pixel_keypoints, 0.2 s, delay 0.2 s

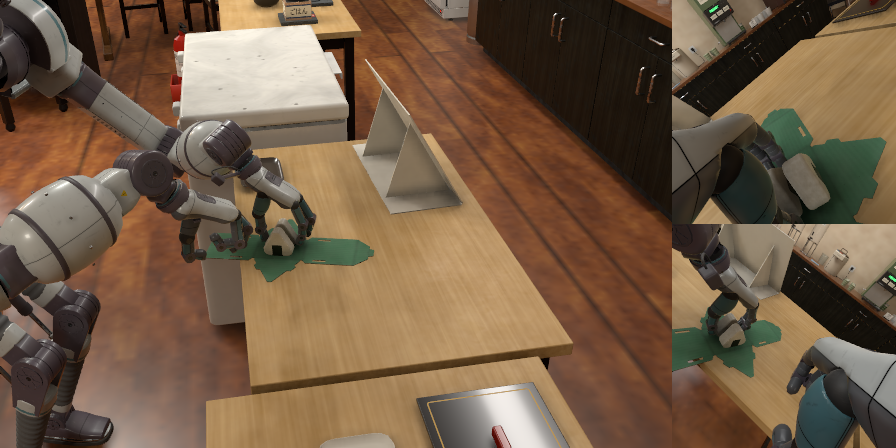R -233 64 1404, 3 85 52, 92 -22 31, 26, tips 24 26 133, 25 91 135, 8 54 93. L -126 27 1663, 2 85 52, -99 -5 12, 63, tips 21 -16 153, 29 -99 155, 6 -100 154. Base. Camera 1674, -3 -85 -52

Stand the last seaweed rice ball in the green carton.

R376469500373551501393544499t500500500i500500500m500500500 L443450500426514501466518500t500508500i500492500m500493500 B500500500
